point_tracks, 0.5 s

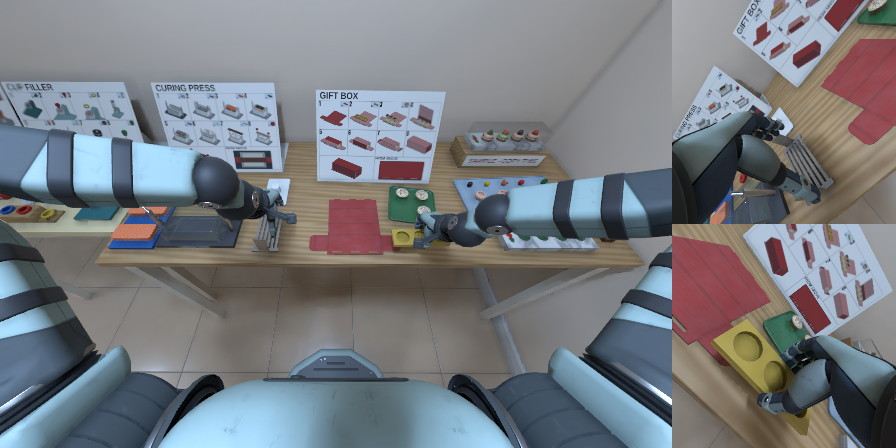R 245 34 641, 0 58 81, -3 -81 58, 48, tips 13 8 104, 18 69 105, 3 69 105, -10 69 102. L -152 -17 571, 0 58 82, -1 81 -58, 81, tips 13 10 103, 18 -89 104, 3 -90 105, -11 -90 102. Base. Head 0 54. Camera 606, 0 -58 -81
0: (435.6, 208.4, 0.544)
1: (423.6, 245.4, 0.622)
2: (417.5, 225.2, 0.661)
3: (0.013, 0.008, 0.104)
4: (0.018, 0.069, 0.105)
5: (0.003, 0.069, 0.105)
6: (-0.010, 0.069, 0.102)
10: (263.1, 182.1, 0.473)
11: (271.8, 233.0, 0.542)
12: (278.4, 201.4, 0.600)
13: (0.013, 0.010, 0.103)
14: (0.018, -0.089, 0.104)
15: (0.003, -0.090, 0.105)
16: (-0.011, -0.090, 0.102)
base: (0.000, 0.000, 0.000)
head: (0.000, 0.949)

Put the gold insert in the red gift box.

0: (386.8, 205.4, 0.547)
1: (380.0, 240.3, 0.629)
2: (377.7, 224.7, 0.661)
3: (0.013, 0.023, 0.102)
4: (0.018, 0.059, 0.104)
5: (0.003, 0.065, 0.104)
6: (-0.010, 0.068, 0.102)
10: (262.9, 182.1, 0.473)
11: (271.6, 232.9, 0.542)
12: (278.2, 201.4, 0.600)
